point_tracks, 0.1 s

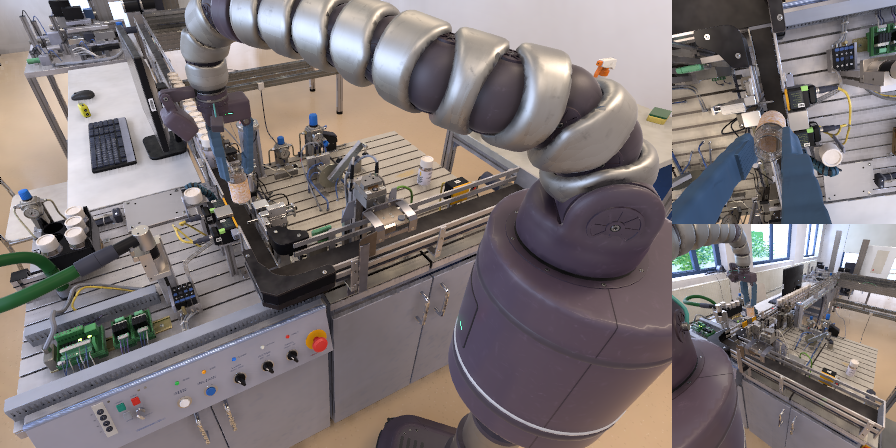R -258 -122 958, -1 74 67, -89 29 -34, 37. Camera 1604, -1 -76 -64
0: (217.6, 126.5, 0.877)
1: (238.4, 169.0, 0.967)
2: (215.1, 175.0, 0.948)

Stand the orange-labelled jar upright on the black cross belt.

0: (225.5, 124.5, 0.885)
1: (238.2, 168.8, 0.968)
2: (230.0, 170.8, 0.962)
